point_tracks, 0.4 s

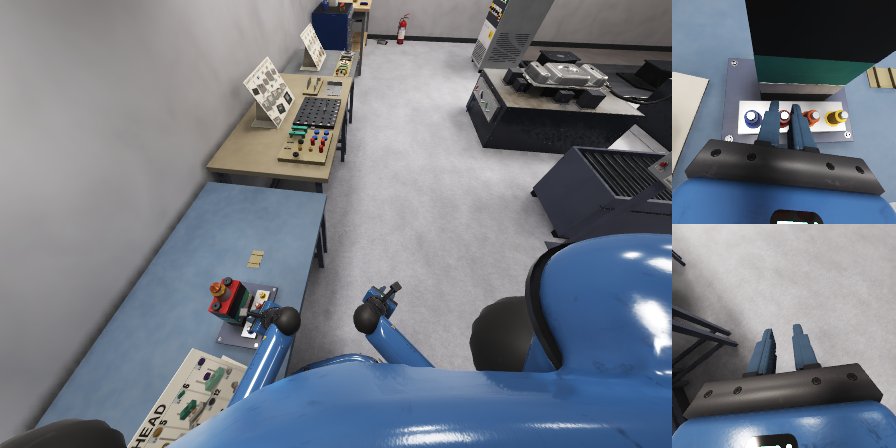R 182 247 798, 44 -2 90, 78 51 -37, 26. L -285 320 772, -67 24 70, 31 -77 56, 16. Base. Camera 1647, 0 -60 -80
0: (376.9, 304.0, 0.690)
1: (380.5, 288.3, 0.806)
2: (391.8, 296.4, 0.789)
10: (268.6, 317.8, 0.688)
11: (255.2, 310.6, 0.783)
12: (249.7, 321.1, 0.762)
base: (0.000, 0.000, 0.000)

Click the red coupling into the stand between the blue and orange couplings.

0: (376.6, 303.6, 0.691)
1: (380.3, 288.0, 0.807)
2: (391.5, 296.1, 0.790)
10: (268.5, 317.8, 0.689)
11: (256.0, 309.3, 0.787)
12: (249.2, 322.8, 0.761)
